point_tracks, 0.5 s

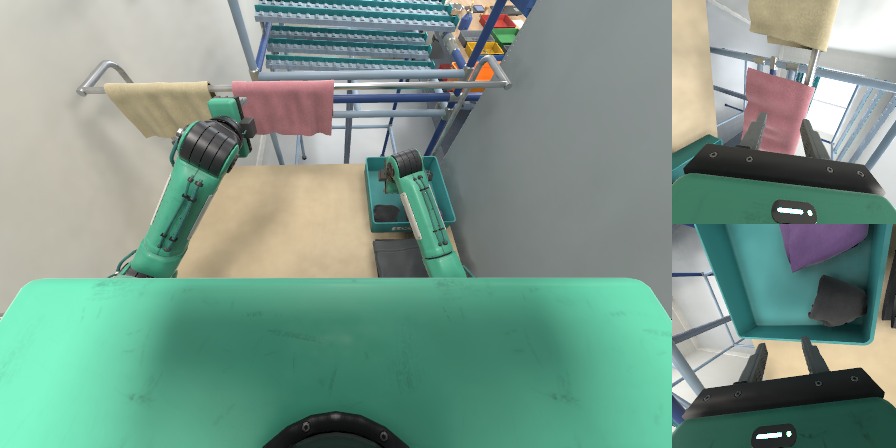R 181 -151 805, -2 3 100, 2 100 -3, 51. L -219 -263 539, -2 -66 75, -1 -75 -66, 50. Base. Head 0 62. Camera 831, 0 -47 -88
0: (394.7, 172.3, 0.685)
1: (385.1, 171.2, 0.806)
2: (385.5, 190.7, 0.804)
10: (227.0, 131.2, 0.449)
11: (240.1, 97.5, 0.516)
12: (248.1, 128.9, 0.563)
base: (0.000, 0.000, 0.000)
head: (-0.001, 1.082)

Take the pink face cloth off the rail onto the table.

0: (389.0, 173.5, 0.619)
1: (380.2, 161.2, 0.727)
2: (379.5, 183.2, 0.744)
10: (228.7, 130.3, 0.458)
11: (240.2, 93.8, 0.518)
12: (248.6, 124.8, 0.568)
head: (-0.002, 1.082)
